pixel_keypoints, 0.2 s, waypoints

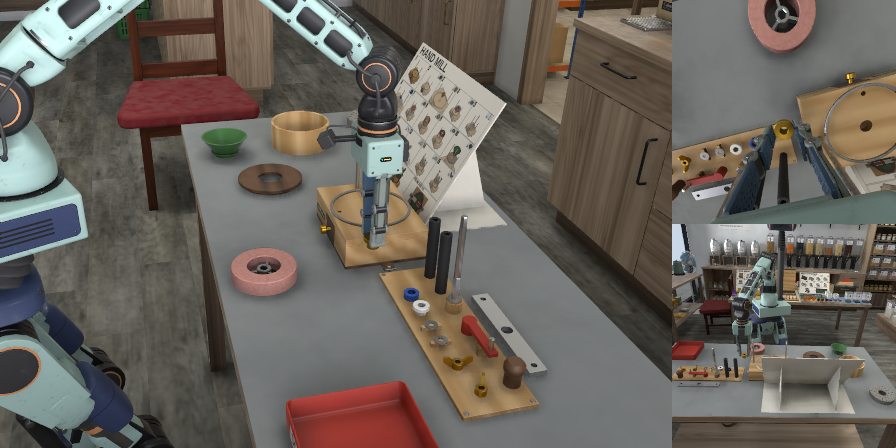R 64 8 1248, -1 87 49, -26 -48 84, 33. Base. Camera 1521, 2 -87 -49

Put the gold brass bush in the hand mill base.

R517381516517479526513471504
